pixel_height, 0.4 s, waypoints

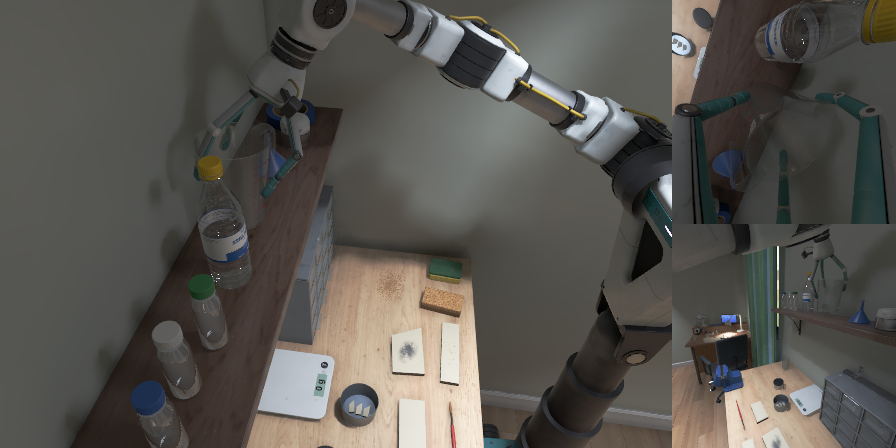R -167 447 634, -50 86 -11, -85 -47 23, 117, tips 0 -63 199, 51 31 200, -63 36 199. Base. Camera 1089, 0 66 75, 100 0 0

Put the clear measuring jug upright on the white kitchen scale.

R261167652500500500485t499516500i487498500m526481501 B500500500
